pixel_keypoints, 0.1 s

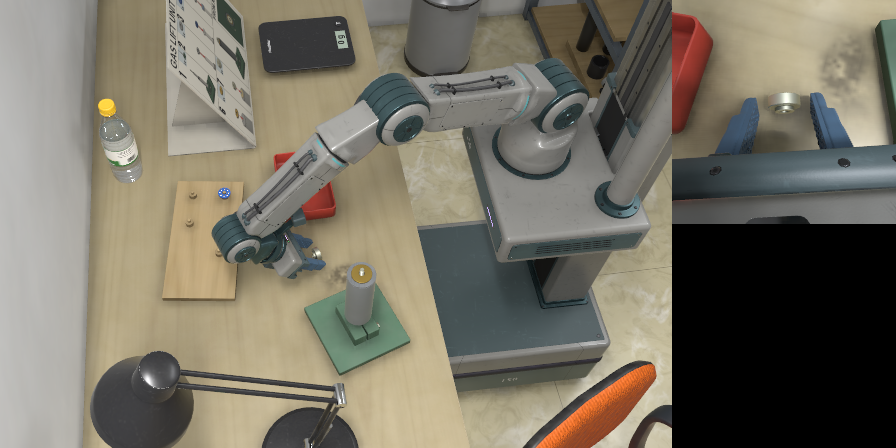R -47 59 1537, 57 15 81, 47 75 -47, 46. Camera 1341, 2 -55 -83

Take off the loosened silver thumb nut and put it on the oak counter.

R445520494469522498484560498
